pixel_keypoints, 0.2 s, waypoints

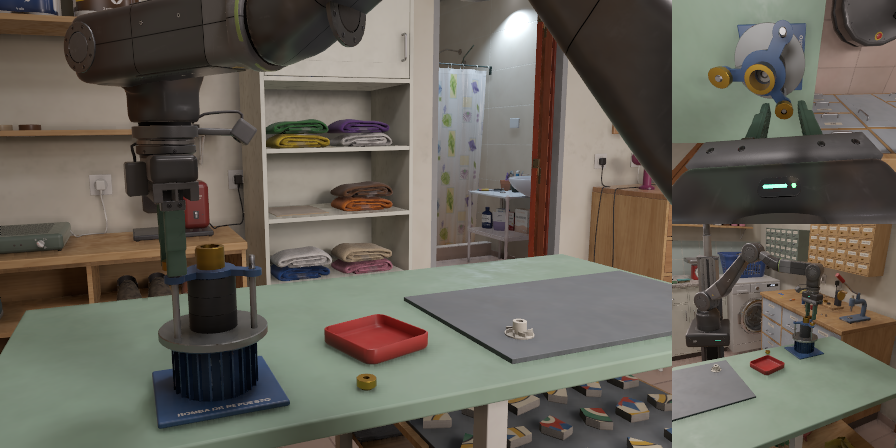R -186 42 644, 1 99 16, 41 14 -90, 39. Camera 318, -1 -99 -16

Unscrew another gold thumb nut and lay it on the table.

R332395501341544504334562497
